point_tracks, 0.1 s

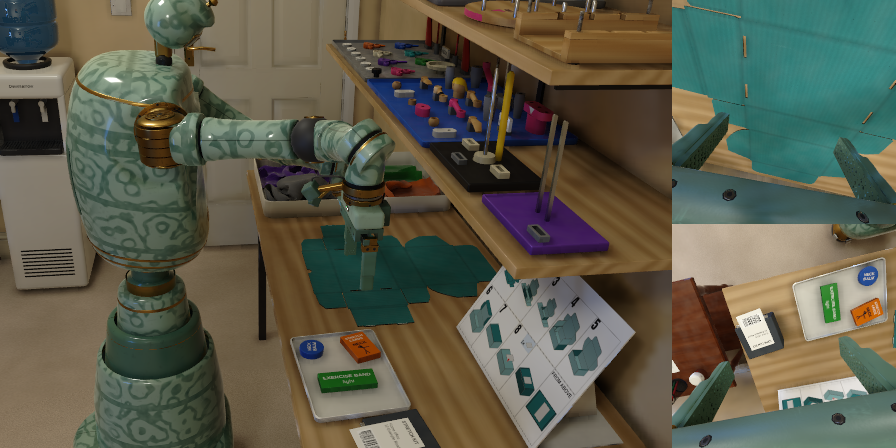R 38 69 1184, -4 90 43, -20 -43 88, 110. L 65 17 1849, 36 85 38, -12 -36 92, 110. Base. Camera 1689, 4 -90 -43
0: (361.5, 198.9, 1.132)
1: (366.4, 283.3, 1.126)
2: (348.9, 246.0, 1.241)
10: (343.4, 189.9, 1.803)
11: (355.9, 220.5, 1.909)
12: (363.4, 238.8, 1.789)
base: (0.000, 0.000, 0.000)

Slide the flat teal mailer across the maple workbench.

0: (361.5, 199.1, 1.132)
1: (366.3, 283.4, 1.127)
2: (348.8, 246.1, 1.241)
10: (338.3, 204.4, 1.826)
11: (349.5, 232.0, 1.937)
12: (359.4, 252.2, 1.819)
